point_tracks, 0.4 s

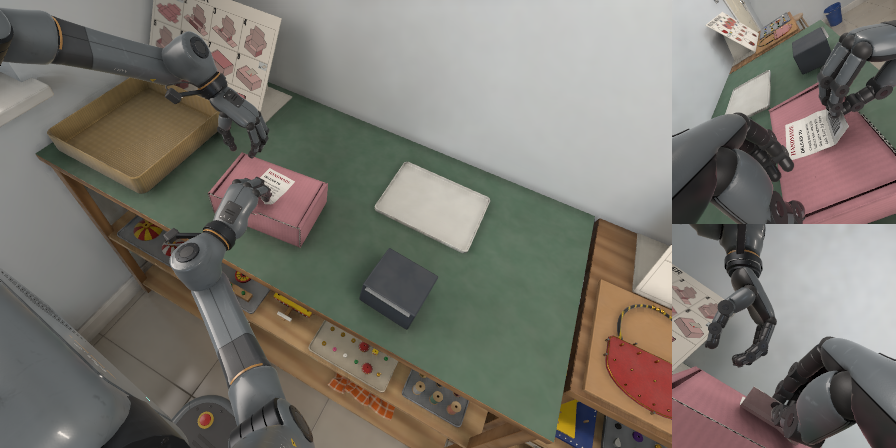R -180 -67 860, 27 -22 94, 37 -88 -31, 0, tips 17 43 121, 24 54 124, 6 54 123, -13 47 119. L -218 -178 910, -9 65 75, -97 -23 8, 31, tips 17 -23 123, 26 -71 124, 6 -70 124, -15 -71 121. Base. Camera 773, 7 -58 -81
0: (224.7, 201.6, 0.747)
1: (252.4, 196.7, 0.863)
2: (255.2, 188.6, 0.857)
3: (0.017, 0.043, 0.121)
4: (0.024, 0.054, 0.124)
5: (0.006, 0.054, 0.123)
6: (-0.013, 0.047, 0.119)
10: (236.8, 101.6, 0.820)
11: (231.5, 144.7, 0.912)
12: (252.2, 149.4, 0.908)
13: (0.017, -0.023, 0.123)
14: (0.026, -0.071, 0.124)
15: (0.006, -0.070, 0.124)
16: (-0.015, -0.071, 0.121)
base: (0.000, 0.000, 0.000)

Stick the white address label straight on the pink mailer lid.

0: (225.8, 202.1, 0.749)
1: (253.3, 197.2, 0.865)
2: (256.1, 189.1, 0.858)
3: (0.023, 0.065, 0.110)
4: (0.023, 0.036, 0.115)
5: (0.006, 0.040, 0.115)
6: (-0.012, 0.046, 0.118)
10: (239.3, 121.4, 0.832)
11: (233.8, 161.7, 0.925)
12: (254.3, 166.3, 0.921)
14: (0.025, -0.070, 0.124)
